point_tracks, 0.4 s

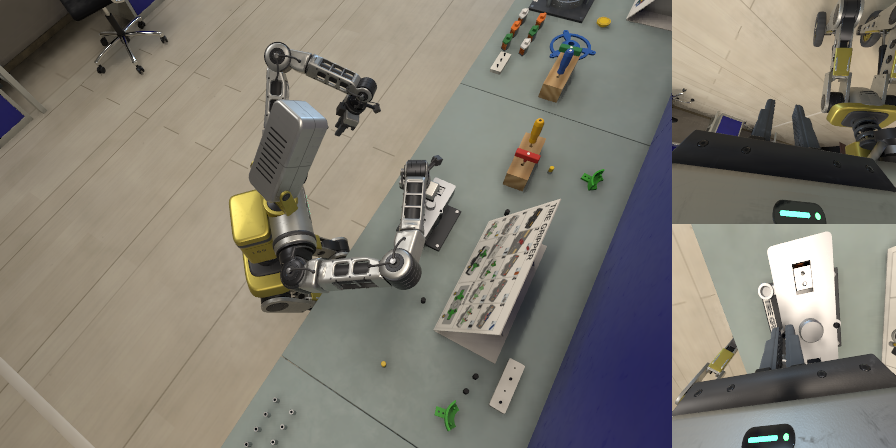R 272 -85 1360, 24 29 93, 84 41 -35, 7. L 9 -338 1515, -41 41 82, -4 88 -46, 26. Base. Camera 1316, -13 -46 -88
0: (417.7, 182.2, 1.249)
1: (416.3, 194.7, 1.364)
2: (423.9, 198.0, 1.355)
10: (352.4, 106.7, 1.417)
11: (337.4, 133.1, 1.505)
12: (337.8, 123.1, 1.526)
base: (0.000, 0.000, 0.000)

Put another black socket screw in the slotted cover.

0: (418.5, 183.4, 1.250)
1: (417.7, 196.2, 1.365)
2: (423.4, 198.7, 1.358)
10: (352.5, 106.7, 1.417)
11: (337.4, 133.1, 1.505)
12: (337.8, 123.1, 1.526)
